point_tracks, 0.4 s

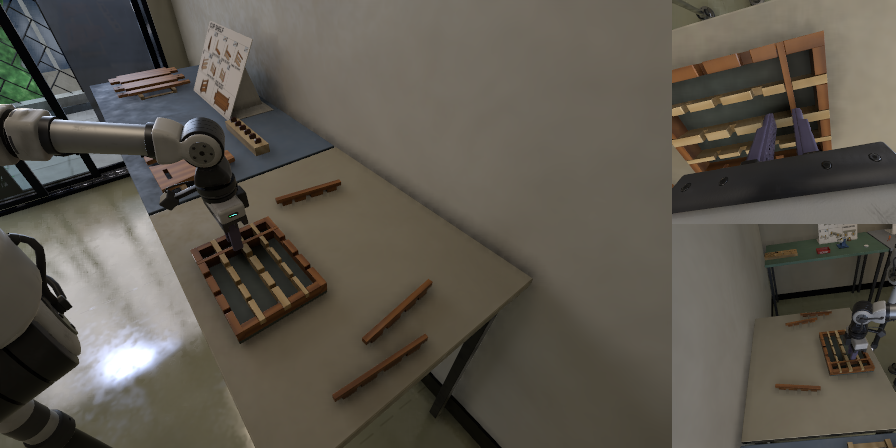R -213 33 681, 2 74 67, -59 -53 60, 22. Base. Camera 542, -1 -74 -67
0: (218.5, 192.8, 0.601)
1: (237.2, 244.7, 0.668)
2: (229.1, 233.4, 0.694)
base: (0.000, 0.000, 0.000)

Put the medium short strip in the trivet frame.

0: (245.9, 196.9, 0.572)
1: (264.0, 251.8, 0.637)
2: (252.0, 237.5, 0.668)
